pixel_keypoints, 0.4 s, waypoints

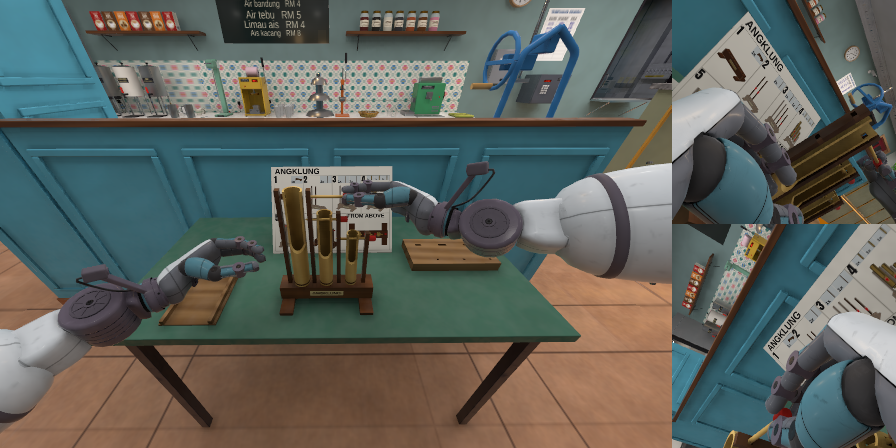R 32 -56 473, -100 0 4, 4 -39 92, 2, tips 22 48 153, 34 70 154, 9 70 155. L -175 74 472, 100 0 1, 1 55 -84, 20, tips 21 -38 153, 30 -78 154, 5 -78 155. Base. Head 0 33. Camera 522, 0 -84 -55

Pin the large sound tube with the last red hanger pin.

R568460501511461507511458495t501510497i499495499m500496498 L360551500414563494419541505t500500500i500500500
